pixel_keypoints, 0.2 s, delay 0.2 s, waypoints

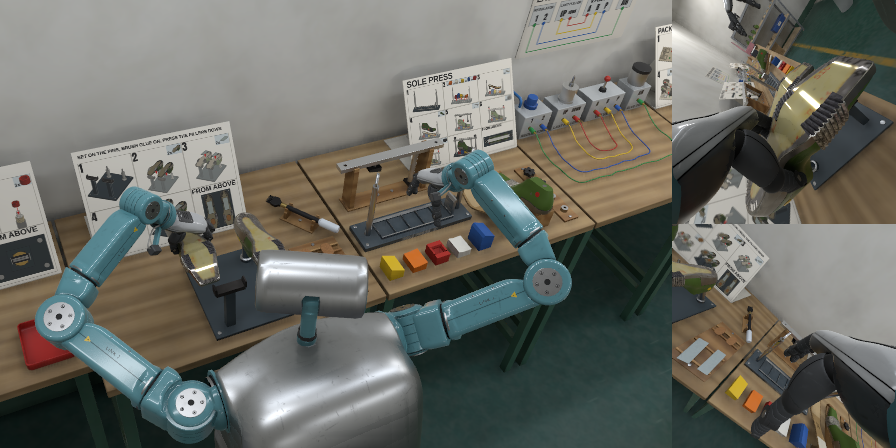R 212 -43 1670, -9 71 70, -45 -66 60, 96, tips 15 -12 123, 21 106 124, 4 106 125. L -346 51 1647, -19 55 82, -88 27 -39, 51, tips 16 -13 124, 21 -79 125, 4 -80 125. Base. Camera 1433, 9 -71 -70

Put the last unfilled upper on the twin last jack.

R596415500 L372483511359530512381519509t502470493i499520496m500510498 B500500500
